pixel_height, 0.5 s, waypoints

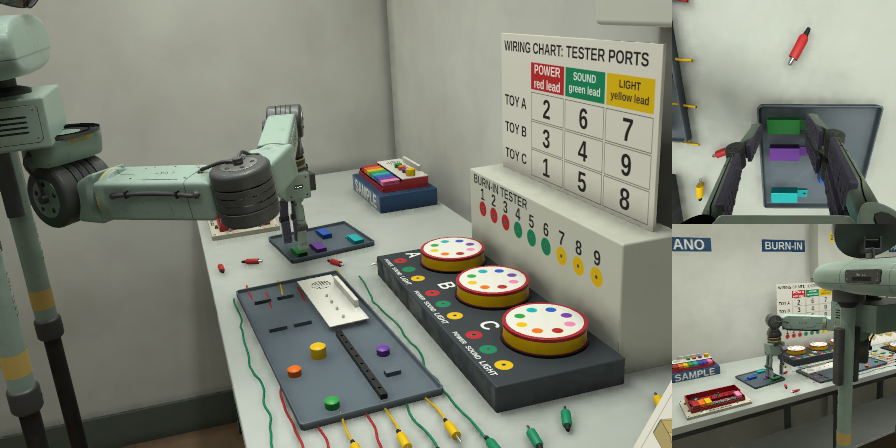R -122 480 1386, 0 100 0, -38 0 93, 54. Base. Camera 522, -3 31 95, 100 9 0

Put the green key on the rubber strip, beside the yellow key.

R296232052500501500500 B500500500
